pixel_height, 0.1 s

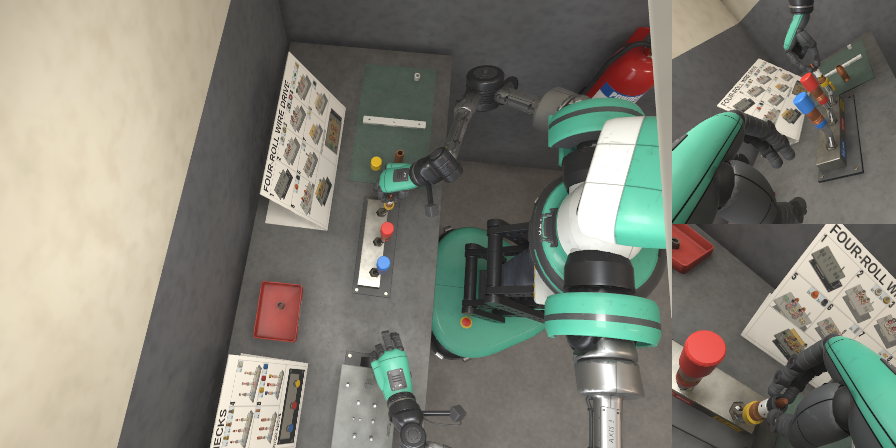R 92 1102 408, 0 100 0, -99 0 14, 11, tips 14 33 124, 24 58 126, 5 60 125, -10 43 56, -22 41 51. L 78 1073 22, -9 91 39, 20 40 -89, 37, tips 15 -21 124, 24 -73 125, 6 -73 125, -10 -41 66, -21 -40 59. Base. Camera 1281, -5 96 29, 100 5 0

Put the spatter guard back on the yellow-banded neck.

R390196178501500501489t501513496i498492497m500494498r500500500l501499501 L391348208500500500499t500500500m500500500r500500500l500500500 B500500500
